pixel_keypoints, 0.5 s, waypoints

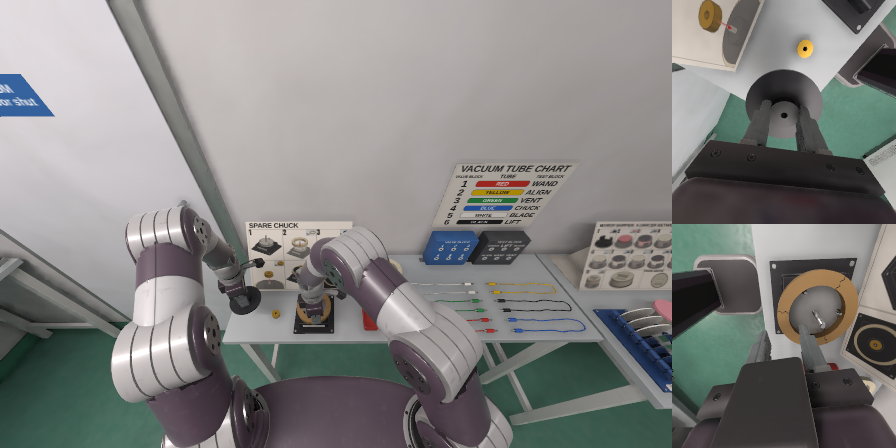R -68 304 762, 1 73 68, -16 -67 72, 42. L -317 252 770, 0 73 69, 39 63 -67, 37. Base. Camera 1713, 0 -73 -69

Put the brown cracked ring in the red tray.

R476617548479654545477628542 L397577500409610516408604485 B500500500
